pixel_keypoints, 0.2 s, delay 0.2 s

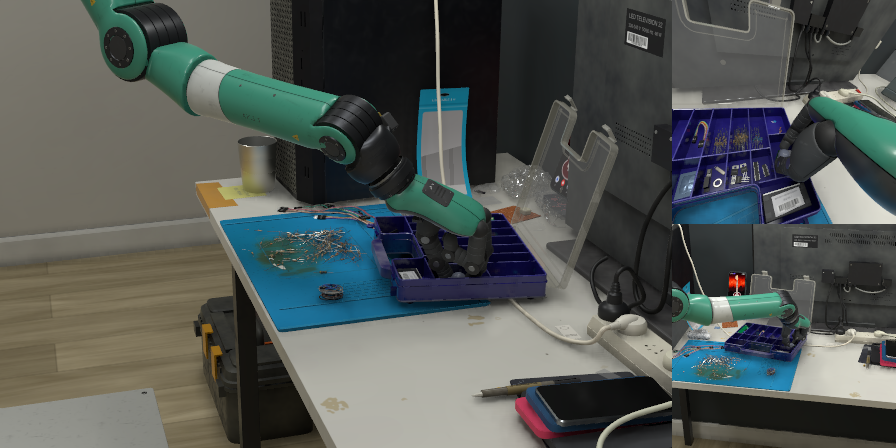R 171 67 1555, 14 79 59, 91 13 -39, 6, tips 21 39 153, 24 75 155, 9 55 79. Camera 633, -1 -94 -34

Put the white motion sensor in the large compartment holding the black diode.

R614468500610569501631574500t500497500i499503500m500499500
